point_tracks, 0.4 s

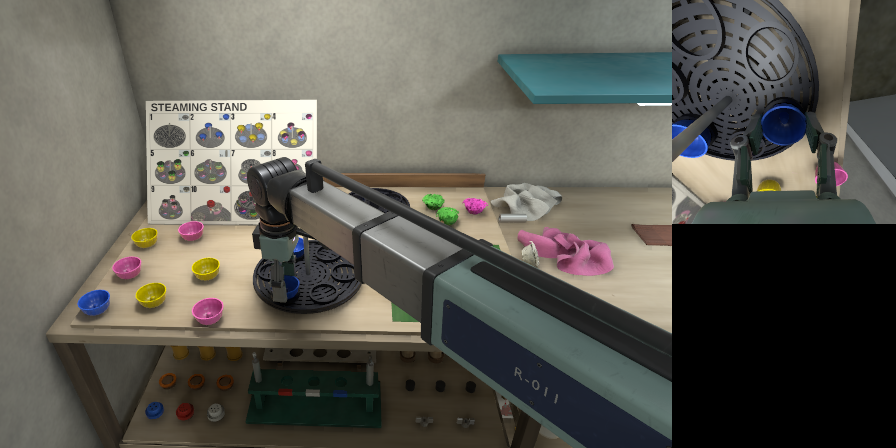R -100 119 941, 2 84 55, -20 54 -82, 52. Base. Camera 1456, -3 -84 -55
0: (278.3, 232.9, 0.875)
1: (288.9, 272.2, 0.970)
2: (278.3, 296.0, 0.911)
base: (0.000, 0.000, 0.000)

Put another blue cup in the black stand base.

0: (278.4, 233.2, 0.876)
1: (289.9, 270.2, 0.977)
2: (277.1, 298.9, 0.905)
